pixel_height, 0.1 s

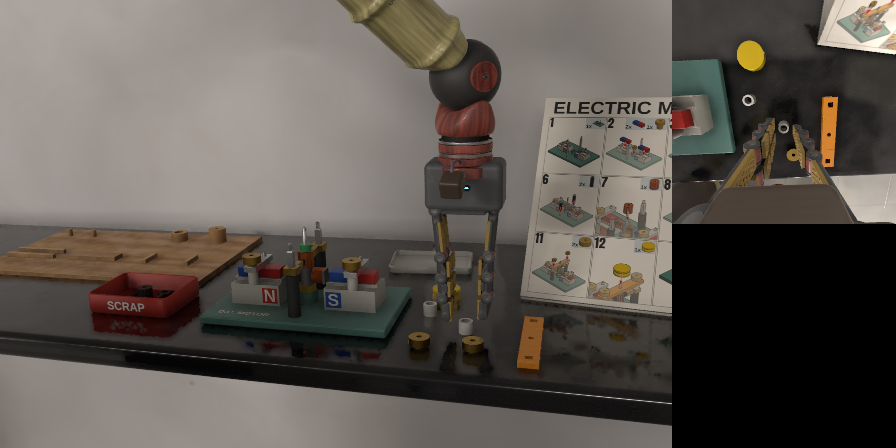R 147 333 856, 0 100 0, 95 0 -31, 29. Camera 376, -1 26 97, 100 5 0

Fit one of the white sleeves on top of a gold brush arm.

R465311028
